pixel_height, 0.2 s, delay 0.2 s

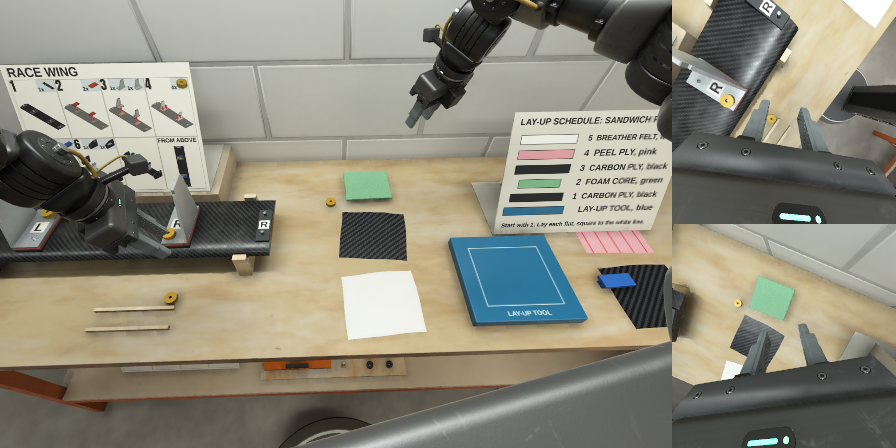R 182 407 613, -21 94 27, 80 0 60, 40. L -313 467 326, 31 94 14, 41 0 -91, 40. Base. Head -13 52. Camera 679, 0 79 61, 100 0 0

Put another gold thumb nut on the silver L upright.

R418116273500500500500 L159240212500500500500 B500500385 E500500
